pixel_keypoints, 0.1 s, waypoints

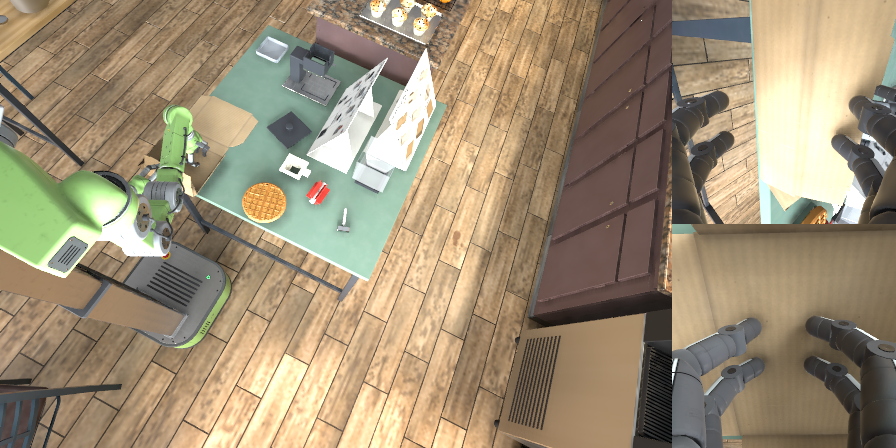R -575 -278 1439, -11 37 92, -42 83 -38, 33, tips 18 -24 147, 18 25 147, -18 24 147, -18 -25 147. L -676 -164 1339, 23 -35 91, 37 -83 -42, 92, tips 18 58 146, 18 -50 147, -18 -50 147, -18 50 147. Base. Camera 2064, 11 -37 -92

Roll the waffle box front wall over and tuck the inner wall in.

R354377509367394509357411506i500503502m500502502r500501500 L302453509327416500324457510t500504500i500495500m500495500r500507500 B500500500
